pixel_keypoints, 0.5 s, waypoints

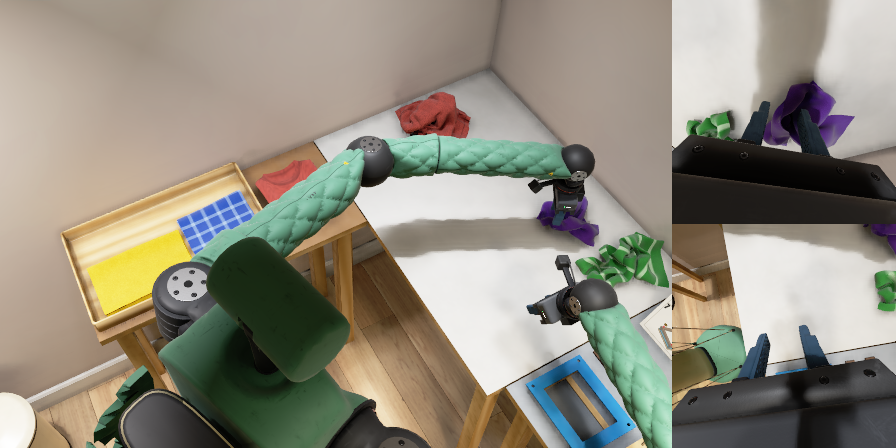R 455 178 1576, -20 14 97, 88 -40 24, 40. L 578 -27 1865, 4 57 82, 11 -82 57, 38. Base. Camera 1620, -4 -57 -82

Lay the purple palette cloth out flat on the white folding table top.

R731615500 L728460524716487522718514522 B500500500
